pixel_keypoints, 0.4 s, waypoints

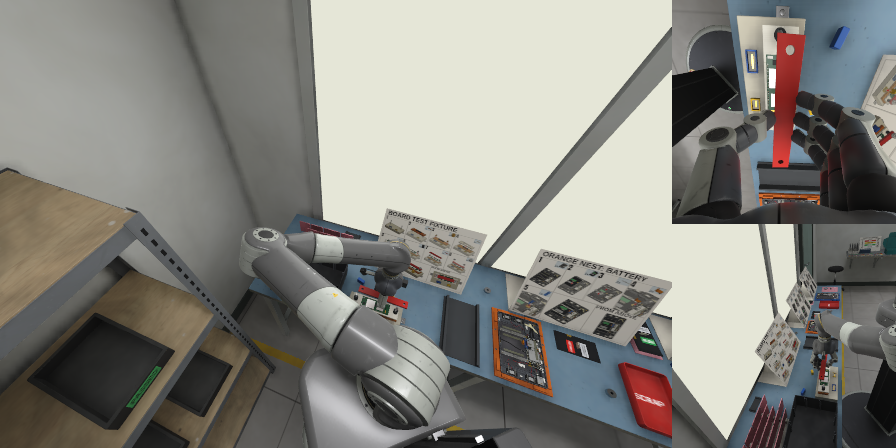R 185 280 966, 0 66 75, 36 -70 62, 22, tips 0 -23 175, 30 23 178, 0 22 178, -30 21 178. Base. Camera 1061, 0 -65 -76

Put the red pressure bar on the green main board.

R545587510540613514541603505t500529486i500484494m500484494r500483494 B500500500
